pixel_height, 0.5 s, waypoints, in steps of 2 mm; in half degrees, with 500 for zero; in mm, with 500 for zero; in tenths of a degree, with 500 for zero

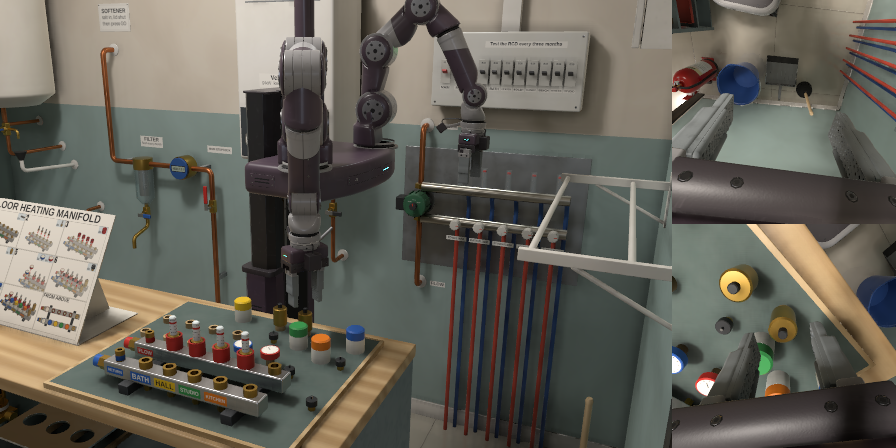R -66 543 1285, 0 100 -1, 84 0 54, 51. L 378 351 1712, 0 100 0, 50 0 87, 94. Base. Camera 1505, 0 28 96, 100 0 0

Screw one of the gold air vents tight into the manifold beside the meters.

R303314460 L469175577 B500500500
